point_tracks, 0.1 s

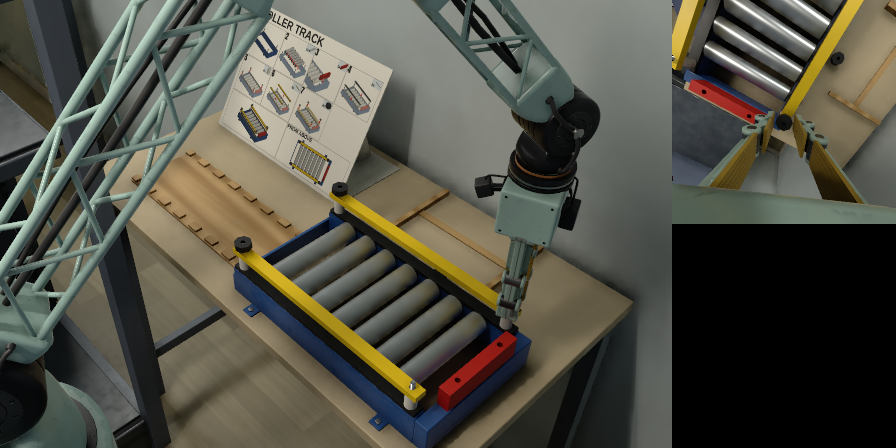R 280 114 1178, -1 76 65, 42 -59 69, 38. Camera 990, 0 -76 -65
0: (524.9, 238.3, 1.100)
1: (507.1, 307.1, 1.158)
2: (516.6, 283.2, 1.198)

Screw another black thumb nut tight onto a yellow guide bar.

0: (524.9, 237.8, 1.100)
1: (513.7, 305.2, 1.160)
2: (510.5, 284.3, 1.195)
